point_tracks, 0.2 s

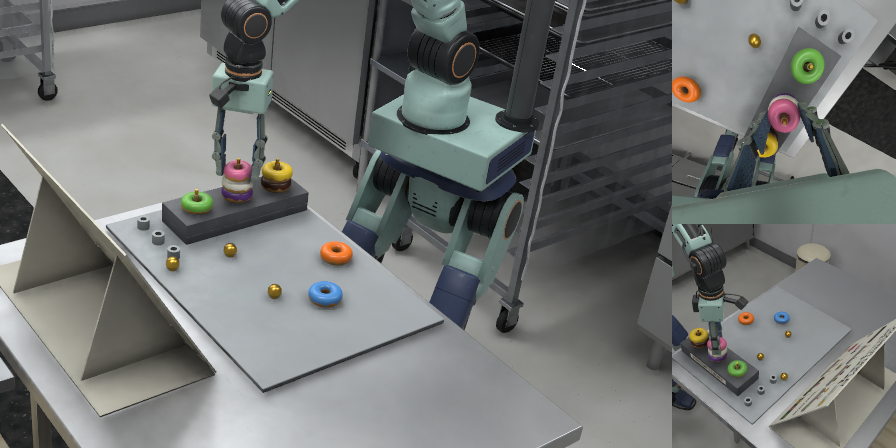R -176 -106 2017, -9 85 52, -98 -17 10, 50. Base. Camera 1098, 9 -85 -52
0: (240.7, 104.0, 1.955)
1: (256.5, 167.3, 2.014)
2: (218.4, 160.9, 2.021)
base: (0.000, 0.000, 0.000)

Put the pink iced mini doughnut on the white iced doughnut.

0: (240.7, 103.9, 1.954)
1: (261.1, 168.0, 2.013)
2: (213.8, 160.1, 2.022)
